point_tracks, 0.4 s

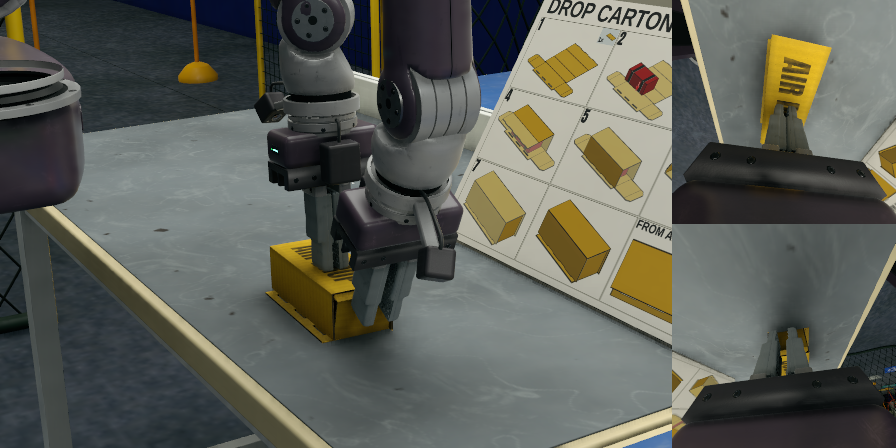R 36 70 992, -15 74 65, -90 16 -40, 14. L -6 29 1062, 5 96 27, 91 -16 39, 5. Base. Camera 416, -3 -95 -31
0: (401.5, 199.7, 0.914)
1: (392.3, 298.9, 0.998)
2: (358.5, 306.1, 0.985)
10: (321.9, 128.8, 1.030)
11: (340.8, 251.1, 1.067)
12: (316.9, 255.5, 1.057)
base: (0.000, 0.000, 0.000)

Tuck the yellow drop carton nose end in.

0: (399.9, 198.8, 0.916)
1: (390.9, 297.9, 1.000)
2: (357.2, 305.1, 0.987)
10: (322.0, 128.5, 1.030)
11: (342.2, 250.5, 1.068)
12: (315.9, 255.5, 1.057)
